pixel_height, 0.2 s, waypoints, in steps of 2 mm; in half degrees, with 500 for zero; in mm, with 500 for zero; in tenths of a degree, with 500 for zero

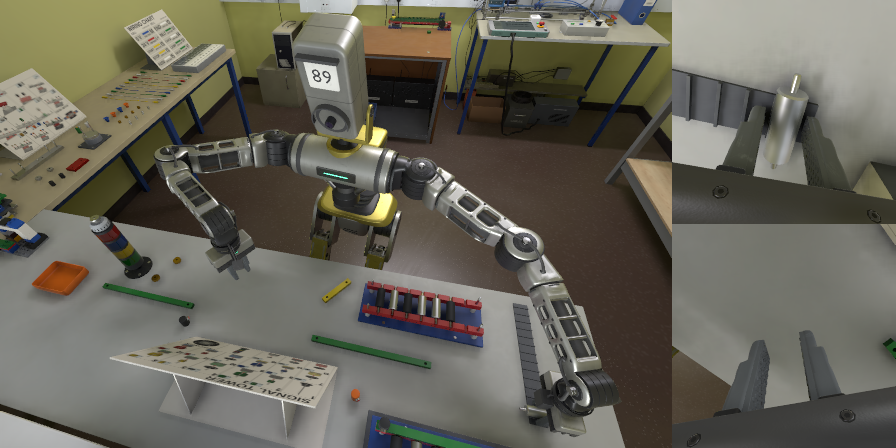R -296 737 492, 0 100 0, -72 0 -70, 28. L 452 864 163, 0 100 0, -21 0 -98, 33. Base. Camera 1665, -3 74 67, 100 4 0

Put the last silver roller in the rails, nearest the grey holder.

R240270464 L540411400500500500467 B500500500
